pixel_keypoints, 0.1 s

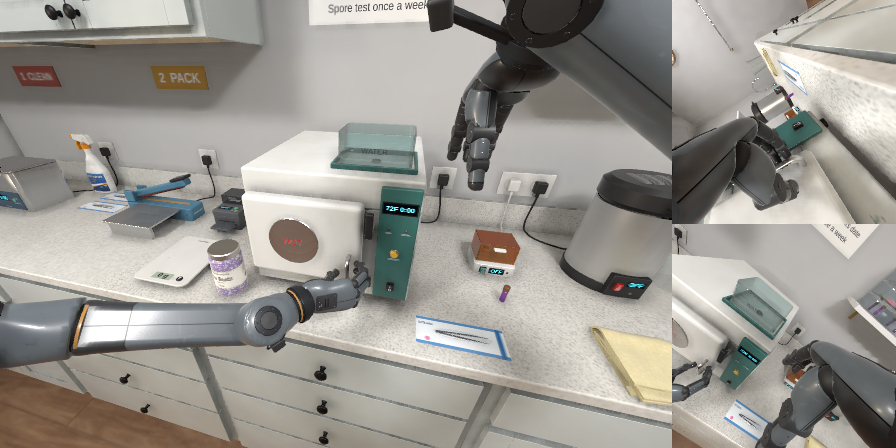R 176 -80 360, 0 87 50, 24 -49 84, 96, tips 17 -13 122, 29 106 124, 6 107 125, -18 107 121. L 22 115 600, 21 -36 91, -98 -10 18, 29, tips 16 -24 123, 26 -70 124, 6 -70 124, -15 -70 121. Camera 1434, 0 -87 -50

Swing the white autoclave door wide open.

R656252501 L496627502499573501518577502t500498500i500502500m500502500r500503500
